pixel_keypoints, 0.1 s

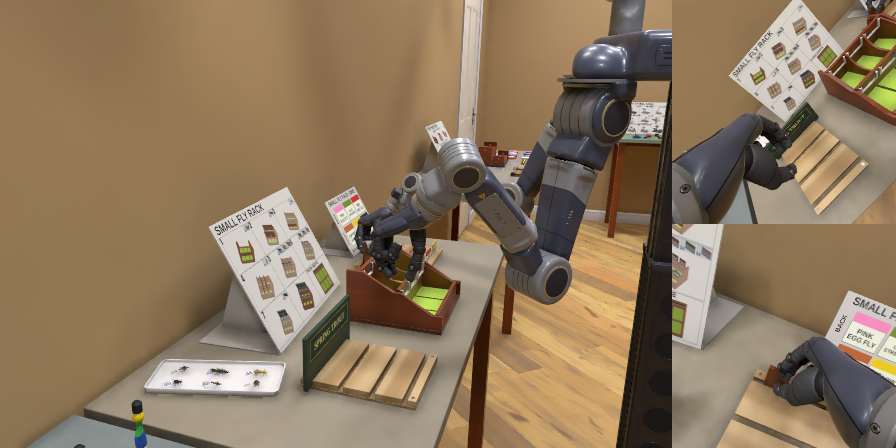R 90 76 1712, -17 98 -5, -92 -14 36, 4, tips 15 35 125, 24 54 126, 6 54 126, -10 40 66, -21 39 60. L 116 86 1040, 0 96 26, 81 15 -57, 24, tips 15 -27 124, 23 -66 126, 7 -66 125, -10 -40 66, -22 -39 59. Base. Camera 576, 0 -96 -26

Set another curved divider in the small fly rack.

R536478500532538501526536499t501515495i499493498m500496497r500500498l500500498 L564473500574574499551566501t500501500i499499500r500500499l500500500
